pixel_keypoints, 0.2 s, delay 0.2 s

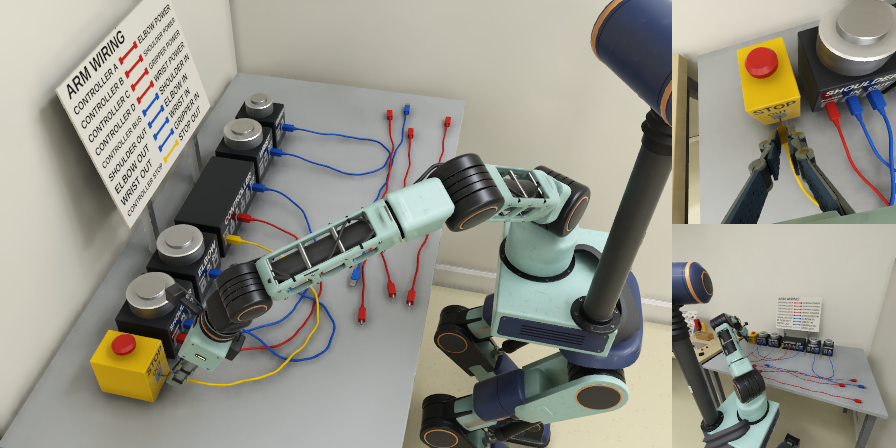R -265 251 1191, -48 55 68, 23 -67 70, 13. Base. Camera 1055, 0 -73 -68

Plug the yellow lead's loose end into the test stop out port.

R361670503334724507339709499
